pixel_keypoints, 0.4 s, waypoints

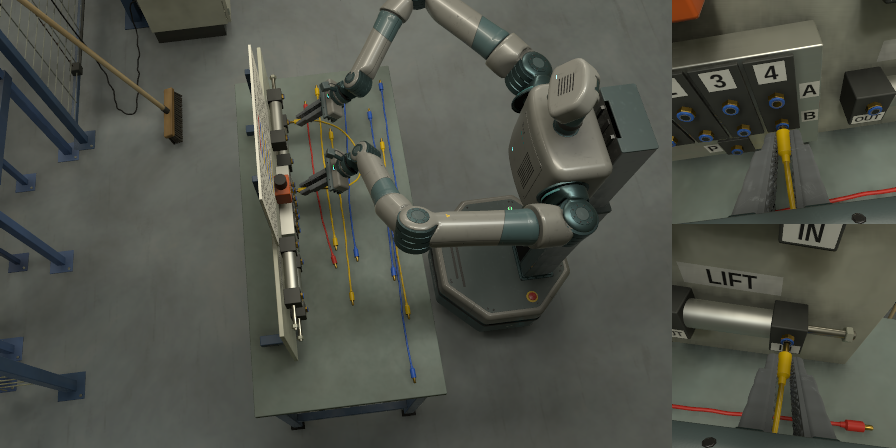R -118 -350 2019, -72 33 61, -10 -92 38, 14. L -100 -113 1927, -73 34 60, -11 -92 38, 14. Base. Camera 2715, -4 -38 -93

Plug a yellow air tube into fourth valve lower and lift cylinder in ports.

R485320500461348502461341499 L495424500468442499468450502 B499500499
